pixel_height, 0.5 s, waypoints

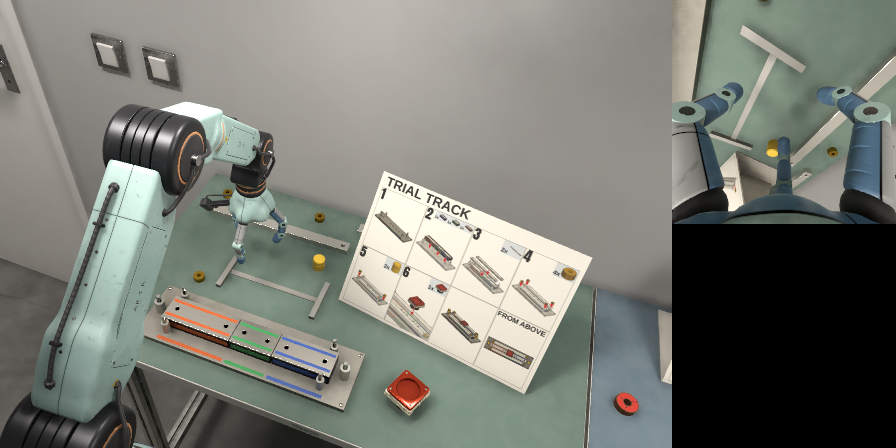R -125 926 847, -1 100 0, 34 1 94, 88, tips 0 -58 146, 43 25 146, -43 25 146. Base. Camera 1011, 4 71 70, 100 -6 0

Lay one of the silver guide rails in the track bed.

R277204076501499499501t500500500i500500500m500501500 B500500500
